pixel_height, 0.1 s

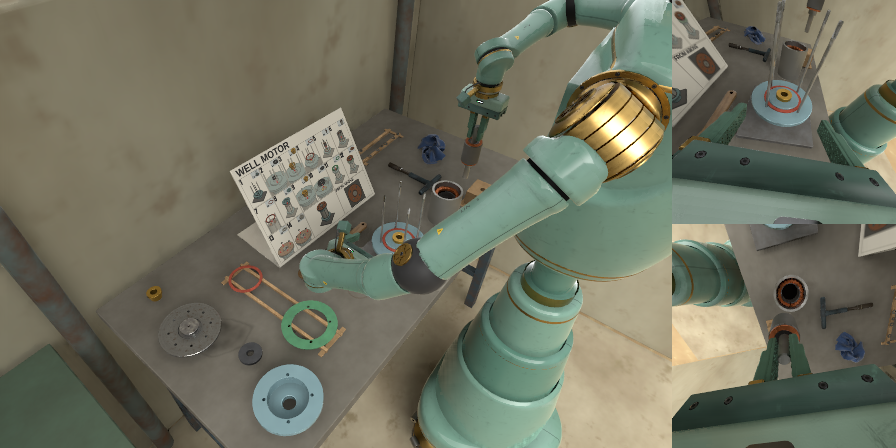R 364 658 1000, 0 100 0, -77 0 64, 16. L 82 819 741, 60 40 69, 75 0 -66, 100. Base. Camera 952, -1 70 71, 100 1 0

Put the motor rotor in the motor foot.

R463136299500500501484 L372247133500500500500
